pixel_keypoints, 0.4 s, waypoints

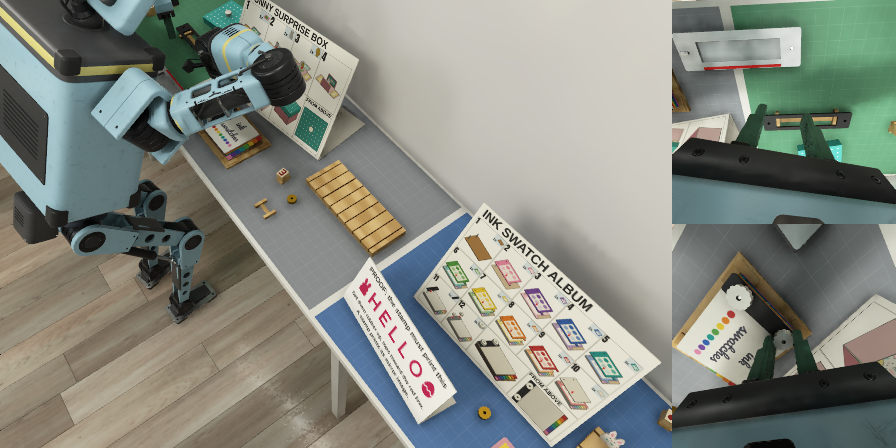R -310 -342 1536, 0 54 84, -13 -84 53, 24. L -485 -571 1565, 0 53 85, -36 -79 50, 46. Base. Camera 1168, 0 -54 -84

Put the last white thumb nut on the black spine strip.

R384273501387326505397317498 L323154500 B500500500
